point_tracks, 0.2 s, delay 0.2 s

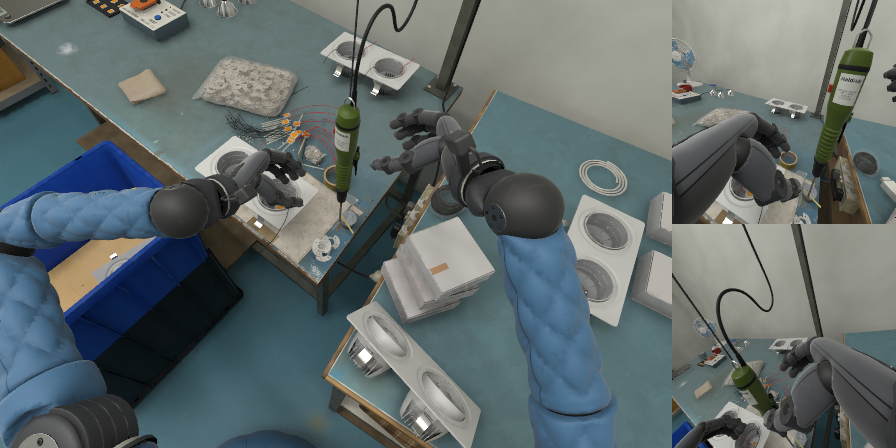R 82 -115 533, -75 -5 65, 45 -76 47, 60, tips 17 8 124, 27 85 125, 6 86 125, -16 86 121. L -72 -66 650, 67 26 70, 6 91 -41, 41, tips 17 -18 123, 26 -75 125, 6 -76 124, -15 -76 121. Camera 709, 3 -50 -87
0: (472.9, 135.4, 0.454)
1: (380.0, 163.4, 0.514)
2: (400.8, 127.1, 0.552)
3: (0.017, 0.008, 0.124)
4: (0.027, 0.085, 0.125)
5: (0.006, 0.086, 0.125)
6: (-0.016, 0.086, 0.121)
10: (237.2, 160.0, 0.567)
11: (294.9, 201.0, 0.638)
12: (294.2, 171.3, 0.663)
13: (0.017, -0.018, 0.123)
14: (0.026, -0.075, 0.125)
15: (0.006, -0.076, 0.124)
16: (-0.015, -0.076, 0.121)

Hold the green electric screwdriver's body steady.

0: (454.1, 136.3, 0.493)
1: (363.0, 149.4, 0.531)
2: (382.5, 113.3, 0.567)
10: (259.5, 178.4, 0.608)
11: (320.9, 203.5, 0.670)
12: (313.3, 176.5, 0.698)
13: (0.017, -0.017, 0.123)
14: (0.026, -0.076, 0.125)
